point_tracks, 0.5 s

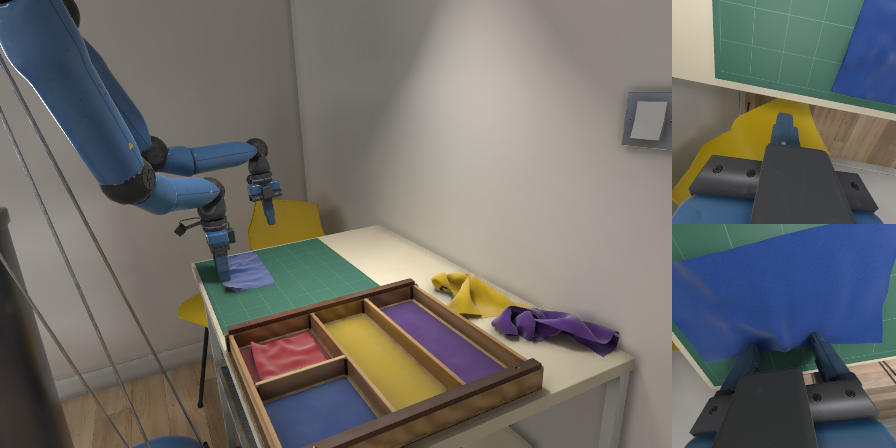R -309 128 1237, 7 95 31, 37 26 -89, 75. L -205 -11 1437, 18 96 22, -91 25 -35, 0. Base. Camera 1286, -7 -95 -31
0: (214.4, 228.5, 1.200)
1: (218.9, 264.2, 1.279)
2: (224.0, 276.6, 1.195)
10: (261.9, 182.4, 1.410)
11: (267.0, 220.4, 1.434)
12: (273.0, 218.8, 1.441)
base: (0.000, 0.000, 0.000)

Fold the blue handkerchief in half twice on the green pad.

0: (214.8, 229.7, 1.201)
1: (219.1, 266.2, 1.274)
2: (223.6, 276.9, 1.200)
10: (262.1, 182.5, 1.411)
11: (267.1, 220.4, 1.434)
12: (273.2, 218.9, 1.441)
